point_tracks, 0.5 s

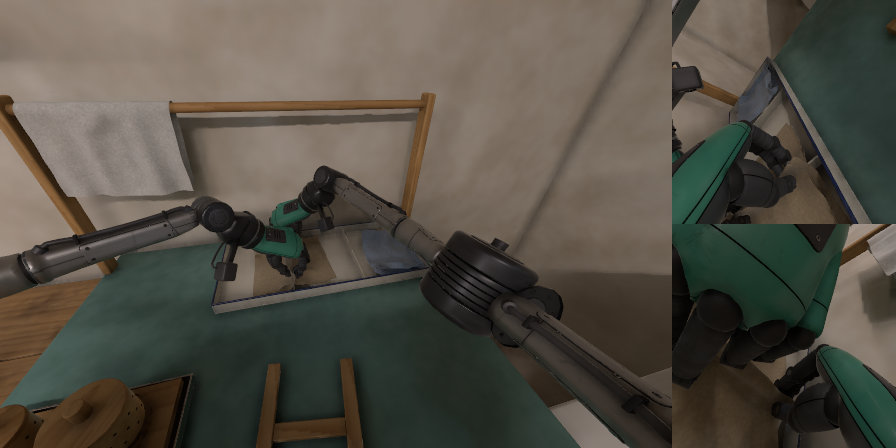R -129 46 640, -9 65 76, -99 2 -13, 0, tips 14 39 125, 25 53 126, 6 55 126, -10 42 59, -21 41 54. L -103 109 544, -3 68 73, -97 16 -19, 1, tips 15 -42 124, 23 -59 125, 6 -59 126, -10 -42 59, -21 -41 54. Base. Head -6 26. Camera 425, 1 -84 -54
0: (283.8, 209.4, 0.549)
1: (290.7, 240.3, 0.641)
2: (283.1, 240.5, 0.639)
3: (0.014, 0.039, 0.125)
4: (0.025, 0.053, 0.126)
5: (0.006, 0.055, 0.126)
6: (-0.010, 0.042, 0.059)
7: (-0.021, 0.041, 0.054)
10: (282.6, 237.5, 0.456)
11: (284.7, 271.9, 0.542)
12: (294.2, 270.1, 0.546)
13: (0.015, -0.042, 0.124)
14: (0.023, -0.059, 0.125)
15: (0.006, -0.059, 0.126)
16: (-0.010, -0.042, 0.059)
17: (-0.021, -0.041, 0.054)
base: (0.000, 0.000, 0.000)
head: (-0.098, 0.449)

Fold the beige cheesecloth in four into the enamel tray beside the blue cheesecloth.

0: (283.6, 206.1, 0.545)
1: (290.7, 237.5, 0.637)
2: (283.0, 237.7, 0.634)
3: (0.016, 0.047, 0.122)
4: (0.023, 0.047, 0.124)
5: (0.006, 0.051, 0.124)
6: (-0.011, 0.042, 0.059)
10: (282.5, 233.8, 0.451)
11: (285.0, 269.1, 0.538)
12: (293.9, 267.3, 0.541)
13: (0.016, -0.048, 0.122)
14: (0.023, -0.056, 0.124)
15: (0.006, -0.054, 0.124)
